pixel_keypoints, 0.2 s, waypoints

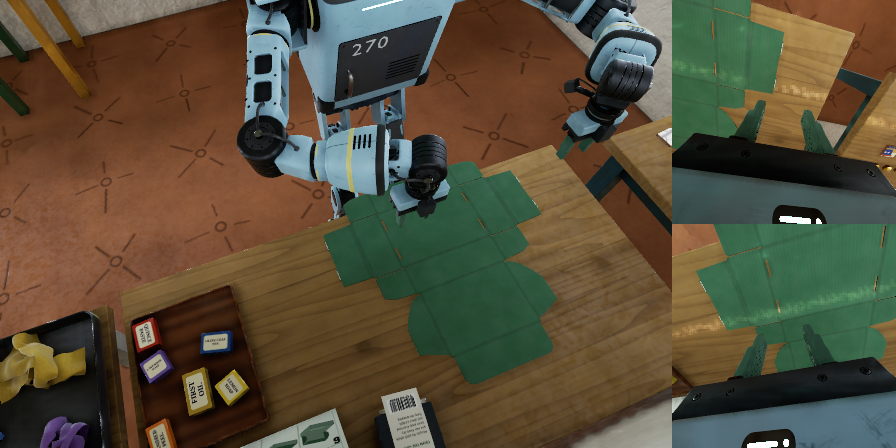R 174 -16 931, 3 48 88, 93 -33 14, 51. L 564 -178 977, 3 48 88, 94 -32 14, 51. Base. Camera 999, -3 -48 -88

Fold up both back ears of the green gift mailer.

R562476509545522509568510507 L744372518730416515708426516 B500500500
